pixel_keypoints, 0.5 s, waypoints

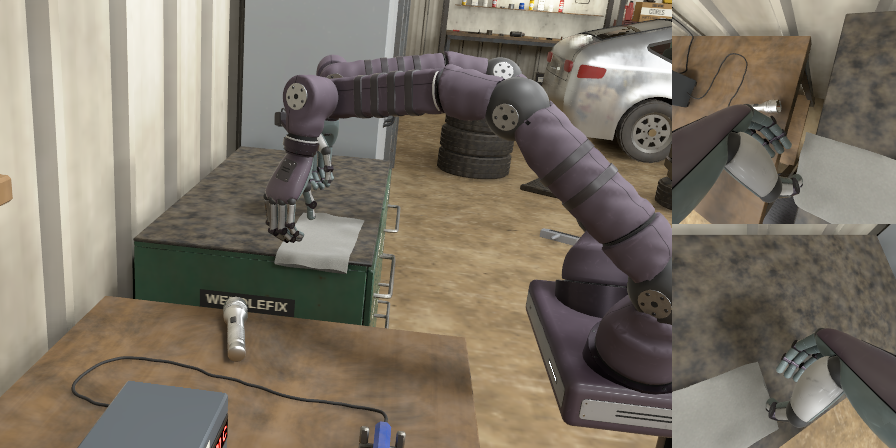R -32 -100 1647, 16 98 -14, -45 20 87, 40, tips 15 14 139, 21 69 140, 4 69 141, -12 70 136, -27 73 121. L -69 -2 1354, 28 72 63, 68 -61 40, 40, tips 15 -14 140, 21 -69 141, 4 -70 140, -12 -70 136, -28 -73 121. Camera 1482, 7 -94 -32

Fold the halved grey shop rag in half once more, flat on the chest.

R486339504502411521484416513t501501501i500501500m500500500r500500500l500499500 L448405506477481486450491504t500500500i500499500m500499500r500500500l500500500
